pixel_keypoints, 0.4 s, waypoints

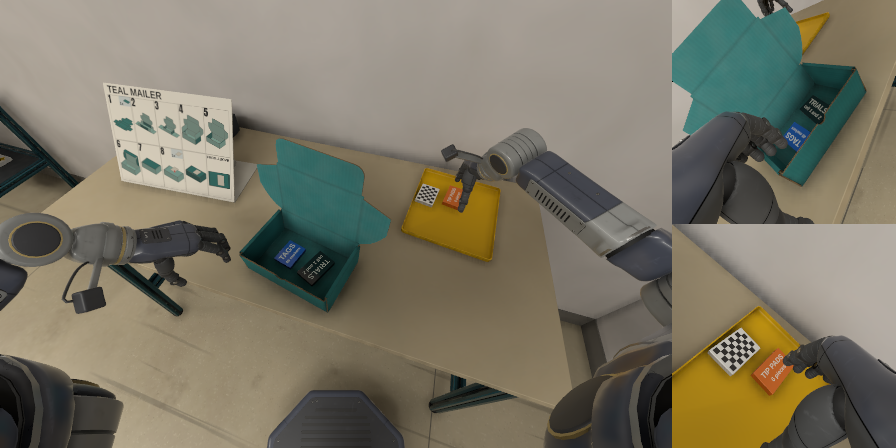R 329 -84 709, -1 62 78, 25 -75 61, 96, tips 15 -9 124, 21 102 125, 4 103 126, -13 103 122, -28 100 104. L -261 87 532, 10 56 83, -82 51 -25, 76, tips 15 -1 124, 21 -92 125, 4 -93 125, -13 -92 121, -28 -94 107. Base. Head 0 52. Camera 1491, 0 -61 -79

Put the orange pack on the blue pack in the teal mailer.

R650355588627428591636396567t500498499i500502499m500503500r500502500l500503498 L330517500343586499391543502t500500500i500500500m500500500r500500500l500501500
